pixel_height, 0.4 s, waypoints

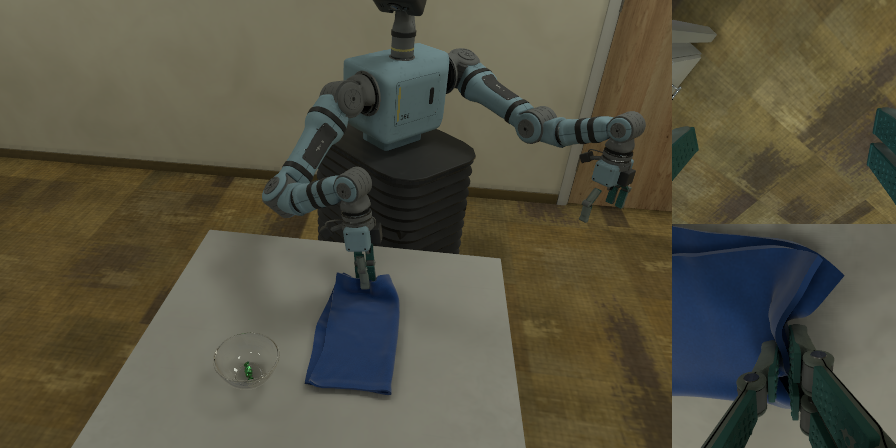R 68 790 961, 14 98 -13, 19 10 98, 6. L 660 742 1169, 0 100 0, 81 0 58, 120. Camera 834, 0 55 83, 100 0 0

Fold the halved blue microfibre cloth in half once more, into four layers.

R362272097490500497499 L598212092
